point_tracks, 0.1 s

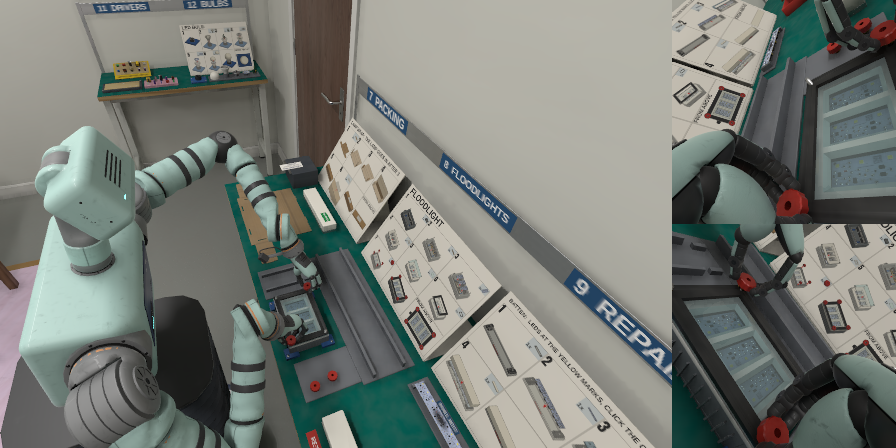R -117 295 950, -4 74 67, 82 -35 45, 18, tips 11 23 104, 18 53 105, 3 55 105. L -86 182 1079, -5 74 67, -86 -37 34, 18, tips 13 -25 104, 18 -55 105, 3 -56 106. Base. Camera 920, 4 -74 -67
0: (287.8, 310.0, 0.869)
1: (283.2, 340.7, 0.941)
2: (296.2, 333.4, 0.958)
3: (0.011, 0.023, 0.104)
4: (0.018, 0.053, 0.105)
5: (0.003, 0.055, 0.105)
10: (305.3, 257.5, 0.998)
11: (300.3, 282.2, 1.086)
12: (311.1, 287.7, 1.073)
13: (0.013, -0.025, 0.104)
14: (0.018, -0.055, 0.105)
15: (0.003, -0.056, 0.106)
base: (0.000, 0.000, 0.000)

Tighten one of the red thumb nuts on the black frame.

0: (287.9, 309.7, 0.870)
1: (285.7, 338.0, 0.947)
2: (294.7, 335.8, 0.953)
3: (0.014, 0.034, 0.101)
4: (0.018, 0.048, 0.104)
5: (0.003, 0.052, 0.104)
10: (305.8, 256.8, 1.000)
11: (303.5, 282.1, 1.086)
12: (308.7, 286.8, 1.074)
13: (0.013, -0.032, 0.102)
14: (0.018, -0.048, 0.103)
15: (0.003, -0.050, 0.104)
